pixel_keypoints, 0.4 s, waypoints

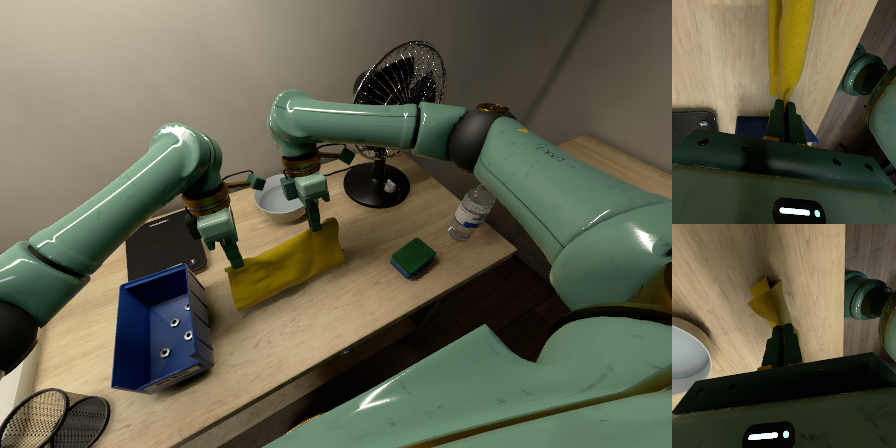R -45 0 543, 12 82 56, 41 47 -78, 4. L -191 69 496, 13 82 56, 41 47 -78, 4. Base. Head -25 50. Camera 555, 0 -64 -77

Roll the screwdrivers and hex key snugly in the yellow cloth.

R467419500 L376473500401557505400548495 B500500500
